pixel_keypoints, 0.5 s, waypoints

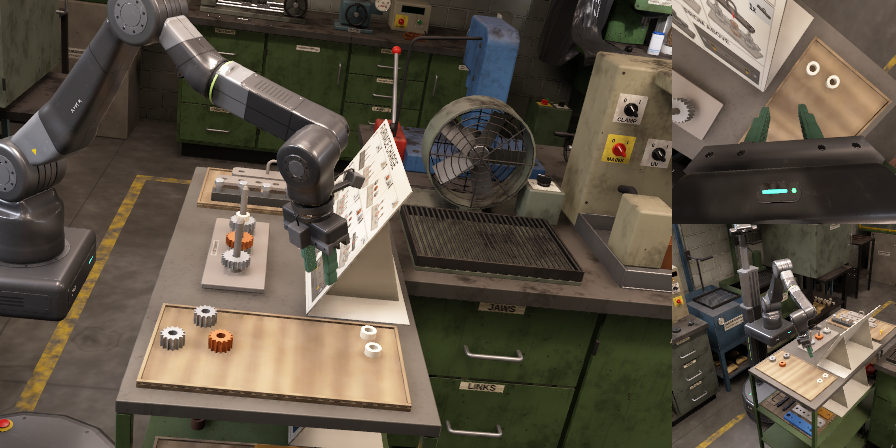R -26 78 1305, 8 81 59, 68 39 -62, 41. Base. Camera 737, 13 -90 -41

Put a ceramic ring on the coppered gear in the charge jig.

R536573484523641485553664489 B500500500
